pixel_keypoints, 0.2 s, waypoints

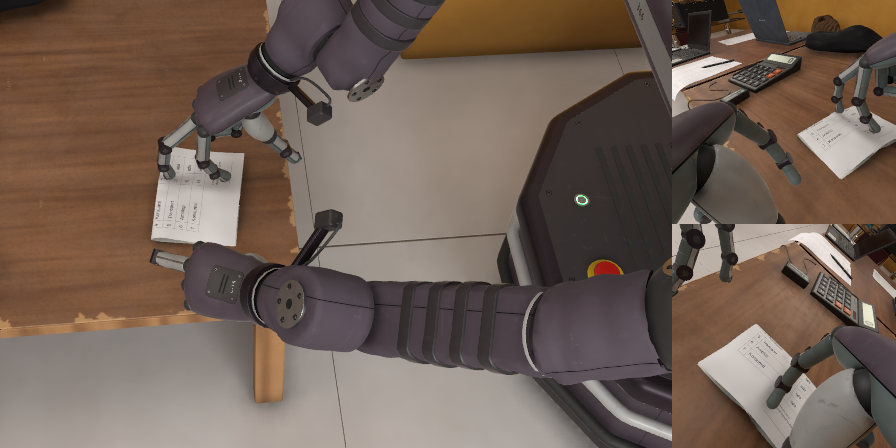R -129 -70 1358, -5 58 81, -97 17 -17, 108, tips 16 -36 132, 21 53 141, 4 120 141, -8 24 71, -22 27 64. L -119 57 1247, -2 11 99, 95 31 -1, 109, tips 16 37 131, 21 -53 141, 4 -121 141, -8 -24 71, -21 -27 64. Camera 1400, 6 -58 -81

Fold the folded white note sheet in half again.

R394321500444404500349427500t500499500i500500500m500500500r500499501l500500500 L395641484457640490345590483t501500501i500500500m501500500r500500501l500500500
